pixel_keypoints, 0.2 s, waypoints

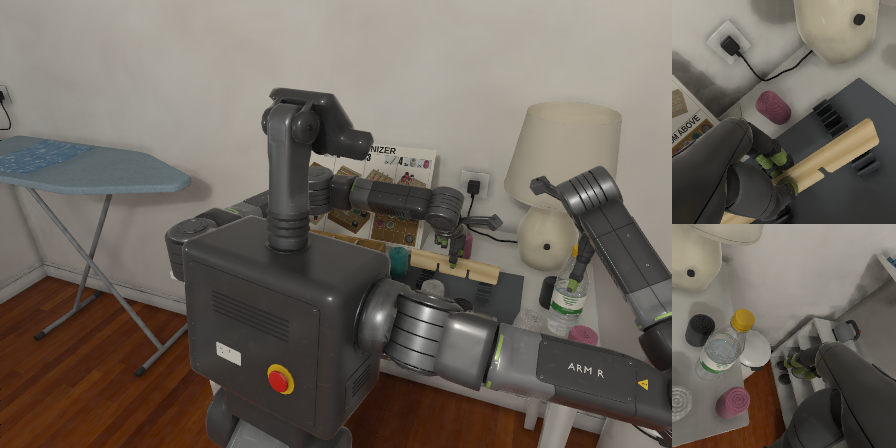R 470 95 842, 3 88 48, 88 -25 40, 96, tips 15 -12 123, 21 106 124, 4 106 125, -13 107 122, -28 104 102. L 288 92 1132, 4 88 48, -40 46 -80, 0, tips 15 -39 124, 23 -54 126, 5 -54 125, -10 -42 56, -22 -42 51. Camera 738, -4 -88 -48

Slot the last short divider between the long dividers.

R772490500t500500500 L620479492t502485494i498508496m500508496r500500500l501501500
